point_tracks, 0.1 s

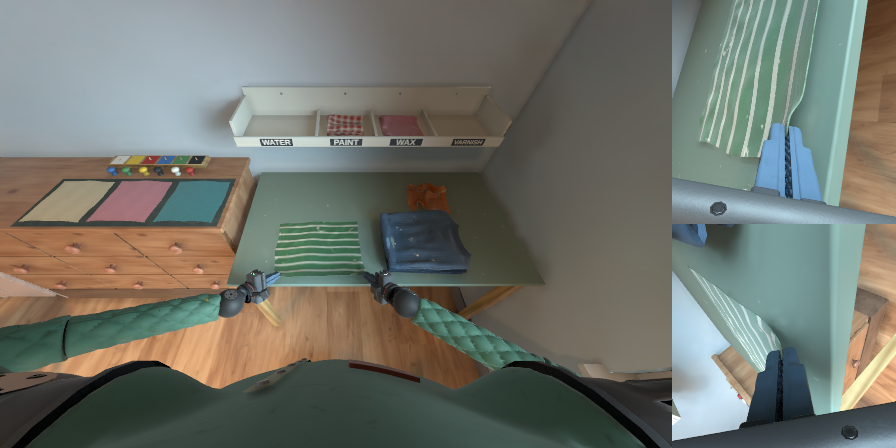R 124 207 896, -50 -24 83, 0 96 27, 2. L -239 206 895, 50 -24 83, 0 96 27, 2. Base. Head 0 52. Camera 1622, 0 -61 -79
0: (386.8, 289.3, 0.796)
1: (366.2, 272.3, 0.893)
2: (366.0, 277.2, 0.899)
10: (250.7, 289.0, 0.795)
11: (275.4, 276.9, 0.898)
12: (275.0, 272.0, 0.892)
base: (0.000, 0.000, 0.000)
head: (0.000, 0.906)

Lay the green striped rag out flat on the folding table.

0: (386.0, 290.6, 0.796)
1: (365.5, 273.2, 0.892)
2: (365.3, 278.3, 0.899)
10: (250.5, 289.7, 0.797)
11: (275.1, 277.2, 0.899)
12: (274.7, 272.8, 0.894)
